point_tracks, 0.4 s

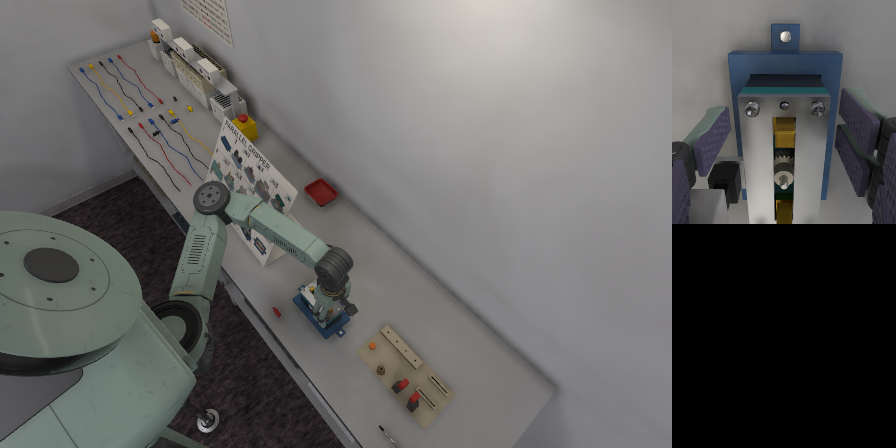R -13 242 1083, -4 59 81, -76 51 -41, 72. Base. Camera 1094, 3 -59 -81
0: (331.5, 290.0, 0.986)
1: (342.6, 299.5, 1.101)
2: (317.5, 319.1, 1.064)
base: (0.000, 0.000, 0.000)

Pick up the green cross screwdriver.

0: (331.9, 286.9, 0.970)
1: (343.1, 296.8, 1.086)
2: (317.7, 316.7, 1.048)
